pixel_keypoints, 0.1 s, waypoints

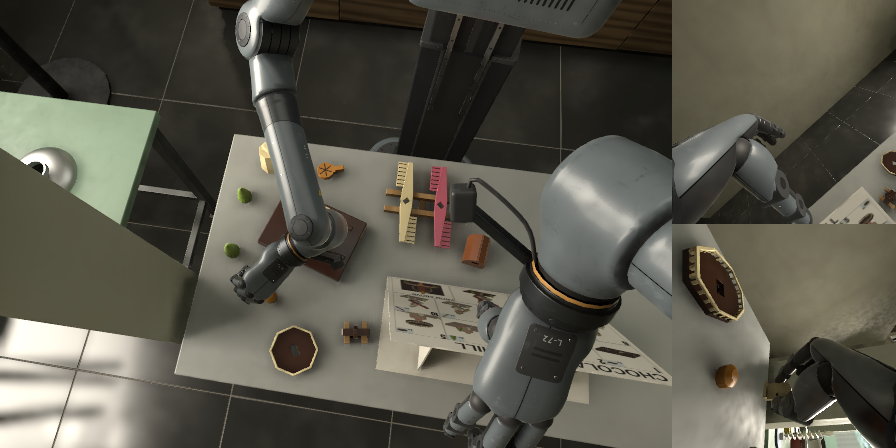R -185 120 899, -65 12 75, -45 73 -51, 8, tips 16 28 123, 25 60 125, 6 45 64, -13 41 57. L 137 141 435, 2 31 95, 27 -92 29, 96, tips 17 13 122, 29 -106 123, 6 -107 125, -18 -107 121. Base. Camera 957, -2 -31 -95

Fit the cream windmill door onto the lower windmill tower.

R456474508424513491422524492t504516495i499484494m500500500r500500500 L684711501648625501627805500 B501500500
